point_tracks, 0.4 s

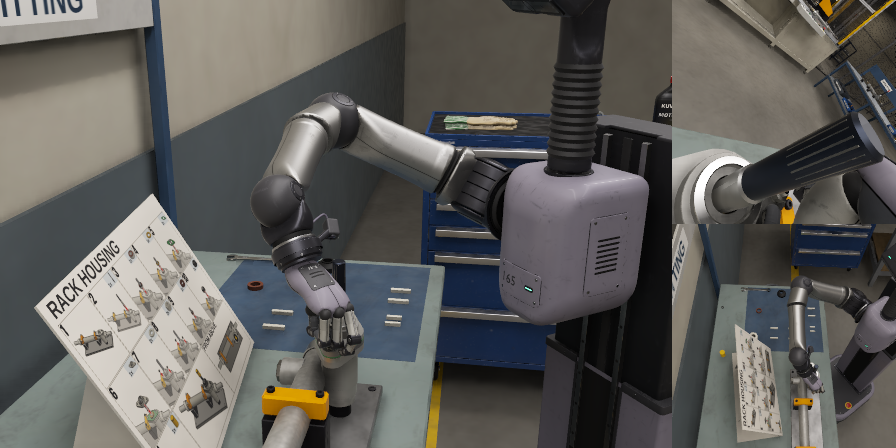R -6 160 903, 1 95 32, 59 25 -77, 16, tips 14 20 91, 14 61 91, 6 36 61, -8 34 54. Base. Camera 572, -1 -95 -31
0: (329.4, 260.9, 0.865)
1: (322.1, 343.7, 0.917)
2: (338.8, 354.7, 0.889)
3: (0.014, 0.020, 0.091)
4: (0.014, 0.061, 0.091)
5: (0.006, 0.036, 0.061)
6: (-0.008, 0.034, 0.054)
base: (0.000, 0.000, 0.000)

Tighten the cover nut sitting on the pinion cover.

0: (331.0, 261.2, 0.865)
1: (318.7, 347.5, 0.908)
2: (345.1, 351.6, 0.898)
4: (0.014, 0.059, 0.091)
5: (0.006, 0.036, 0.062)
6: (-0.008, 0.034, 0.055)
